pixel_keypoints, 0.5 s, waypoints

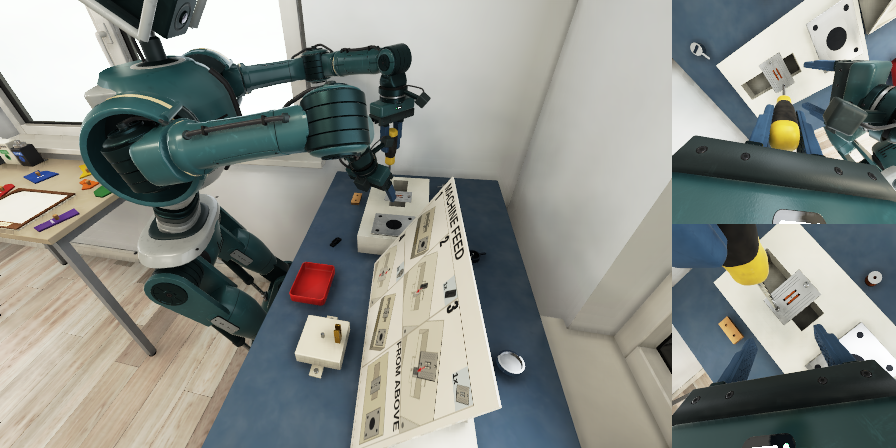R 123 -91 870, 39 42 82, 75 37 -55, 80. L 148 -213 830, 7 78 62, -83 39 -39, 29. Base. Camera 577, -7 -78 -62

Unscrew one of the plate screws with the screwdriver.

R529415501528444500557460500 L555315502554385504552381499 B500500500
